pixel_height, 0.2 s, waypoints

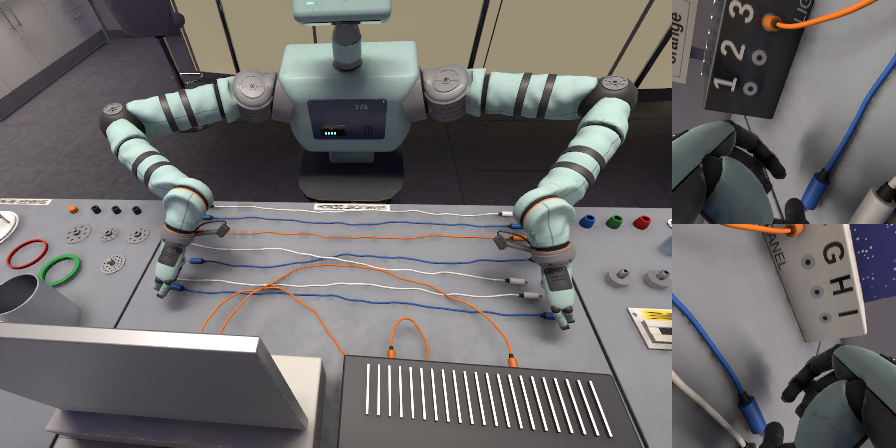R -396 606 374, -42 90 8, -20 0 -98, 11, tips 14 22 90, 15 56 91, 6 36 62. L 386 606 284, 42 91 -4, 9 0 100, 12, tips 14 -22 91, 14 -56 91, 5 -37 62. Base. Camera 634, -4 75 65, 100 6 0

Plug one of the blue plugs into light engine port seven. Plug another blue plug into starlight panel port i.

R171285022500494500501t500500500i500499500m500501499 L555313021501500500501t501501500i501500500m500500500 B501500500
